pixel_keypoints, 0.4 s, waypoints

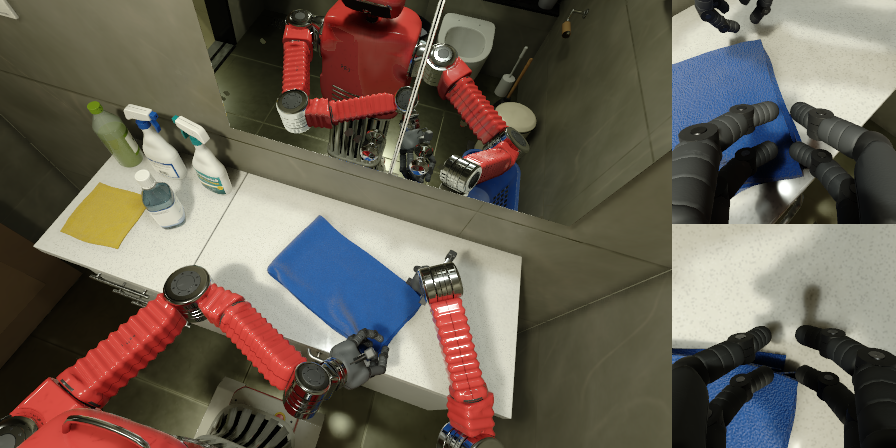R 244 163 909, 16 20 97, 83 50 -24, 18, tips 18 -17 147, 18 17 147, -18 17 146, -18 -17 146. L 94 290 807, 63 -5 78, 45 84 -31, 8, tips 18 12 146, 18 -12 147, -18 -12 147, -18 13 147. Camera 922, 5 -49 -87

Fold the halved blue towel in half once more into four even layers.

R595587501581580503601597498t500488500i500512500m500512500r500488500 L508710500541689502537676499i500500500m500500500r500500500
